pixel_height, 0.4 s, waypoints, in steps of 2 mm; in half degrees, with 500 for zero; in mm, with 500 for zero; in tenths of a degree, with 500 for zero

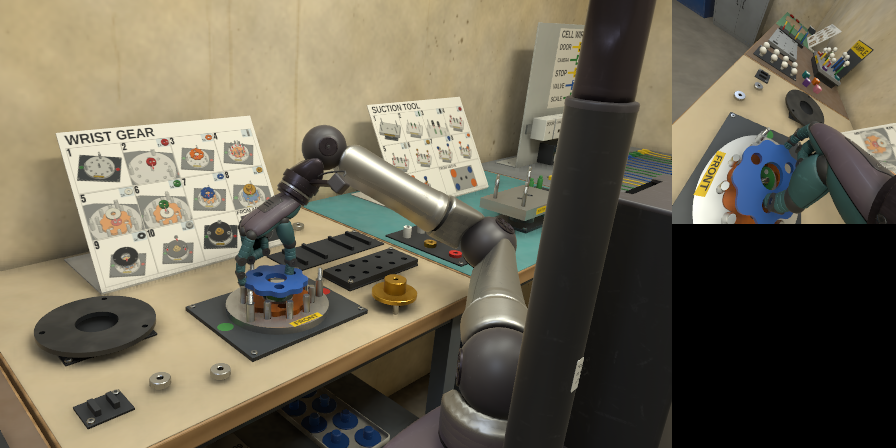R -99 415 881, 1 100 -5, -87 -2 -50, 49, tips 15 3 125, 15 88 125, 7 45 62, -10 43 56, -22 42 51. Base. Camera 1338, 2 34 94, 100 -5 0

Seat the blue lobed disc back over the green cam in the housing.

R265274461498504498484t501529498i502473497m500499501r500500500l501499501 B500500500
